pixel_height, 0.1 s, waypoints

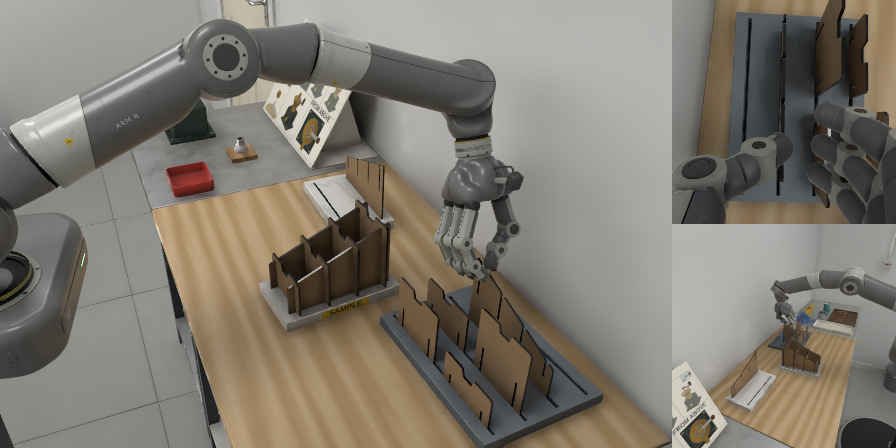R 247 657 893, 16 91 -39, -91 -2 -42, 16, tips 0 -4 172, 30 35 178, 0 35 179, -30 34 178. Camera 825, 0 55 84, 100 1 0

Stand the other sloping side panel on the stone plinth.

R487259168500500500501t500488504i500491500m500490499r500491500
